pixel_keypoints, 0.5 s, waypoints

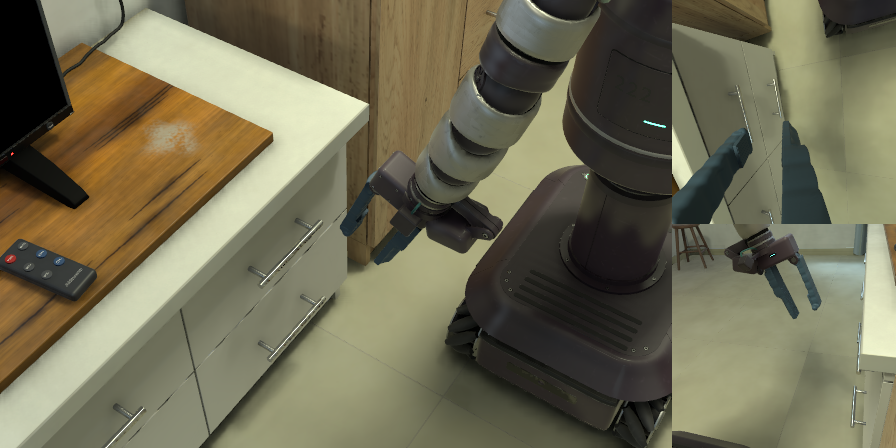R 68 39 1343, -30 44 84, 76 65 -7, 49. Camera 1520, -1 -67 -74

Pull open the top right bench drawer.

R524503579473513566490544575
